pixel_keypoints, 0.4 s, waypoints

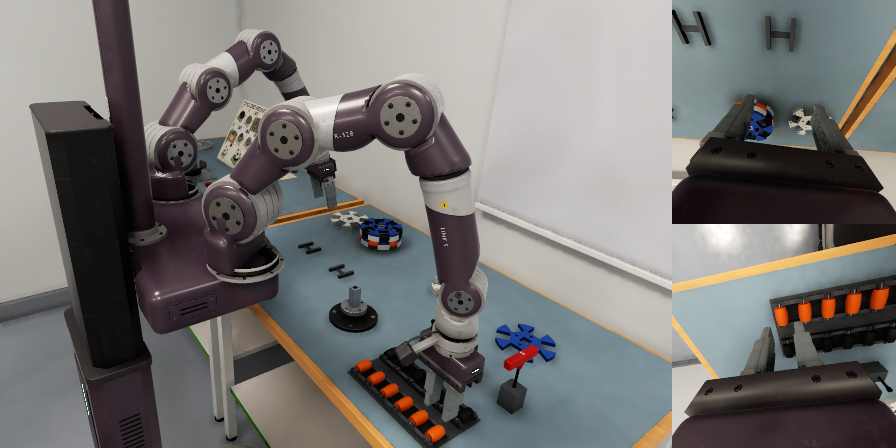R 175 300 801, -5 91 42, -57 -37 73, 30. L -33 -78 1444, 14 86 48, -46 -37 81, 80. Base. Camera 669, 4 -91 -41

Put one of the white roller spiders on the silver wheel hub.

R612699506613799505591770505 L498418603504456600516471603 B500500500
